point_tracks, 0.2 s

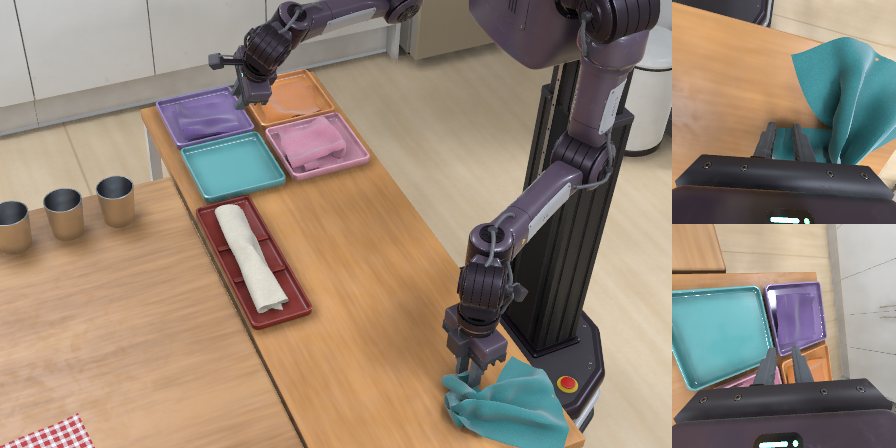R -198 -257 2079, -35 36 87, -23 -93 29, 22. L 223 251 1714, -2 75 66, 52 58 -63, 24. Base. Camera 1339, 3 -74 -67
0: (254.8, 68.4, 1.975)
1: (240.2, 106.1, 2.073)
2: (236.1, 87.9, 2.085)
10: (475.5, 323.5, 1.634)
11: (475.2, 380.9, 1.700)
12: (459.6, 363.5, 1.727)
base: (0.000, 0.000, 0.000)

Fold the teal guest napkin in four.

0: (254.7, 68.6, 1.975)
1: (240.1, 106.3, 2.073)
2: (235.9, 88.1, 2.085)
10: (475.3, 324.8, 1.635)
11: (475.1, 381.7, 1.702)
12: (459.5, 364.3, 1.729)
